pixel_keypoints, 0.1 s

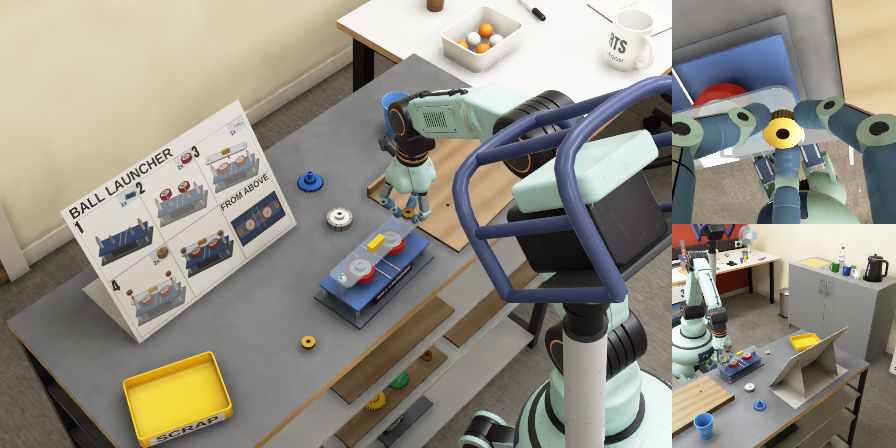R 144 -25 1698, 2 67 74, 100 -5 2, 21, tips 0 -19 146, 16 6 146, -15 12 146. Base. Camera 1367, -2 -67 -75

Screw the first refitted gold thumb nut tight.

R574415500564479500577479499t500514493i480496489m515483489 B500500500
